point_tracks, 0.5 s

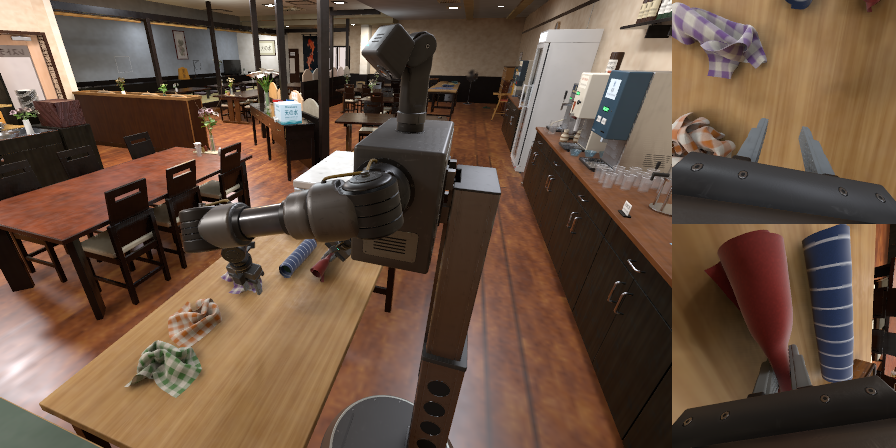R -45 156 1474, -59 58 56, -72 -70 -4, 15. L -289 225 1160, 10 74 66, 92 19 -35, 44. Base. Camera 841, 0 -89 -45
0: (341.2, 243.6, 1.407)
1: (327.5, 261.2, 1.475)
2: (321.9, 255.8, 1.473)
10: (242.0, 264.9, 1.081)
11: (259.4, 290.3, 1.149)
12: (244.2, 285.4, 1.172)
base: (0.000, 0.000, 0.000)

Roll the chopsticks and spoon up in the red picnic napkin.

0: (345.6, 245.9, 1.404)
1: (331.8, 263.6, 1.471)
2: (326.8, 258.9, 1.470)
10: (242.0, 264.9, 1.081)
11: (259.5, 290.2, 1.149)
12: (244.2, 285.4, 1.172)
